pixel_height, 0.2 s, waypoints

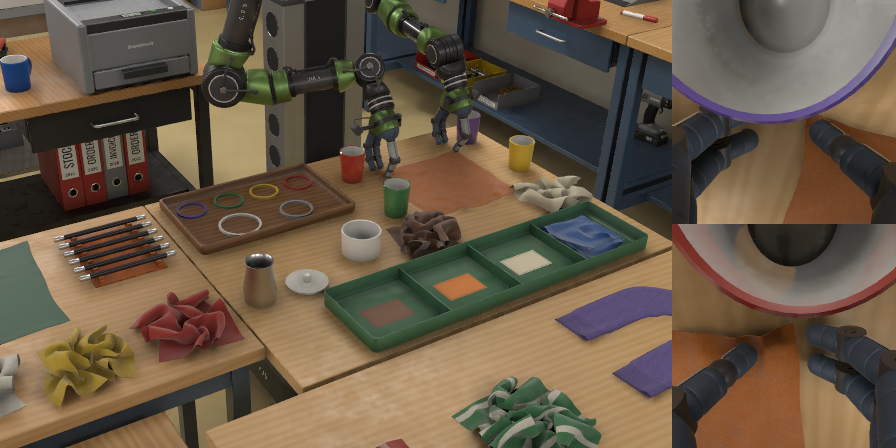R 126 986 1966, 0 100 0, -51 0 86, 33, tips 0 -27 146, 12 23 146, -12 23 146. L 306 984 2113, -9 100 3, 61 8 -78, 34, tips 0 26 145, 12 -25 147, -12 -25 146. Base. Camera 1003, 1 50 86, 100 -1 0

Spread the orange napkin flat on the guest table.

R379166014501500501497t500503500i500501500m500501500 L447141017501500501501t500501500i500500500m500500500 B500500500
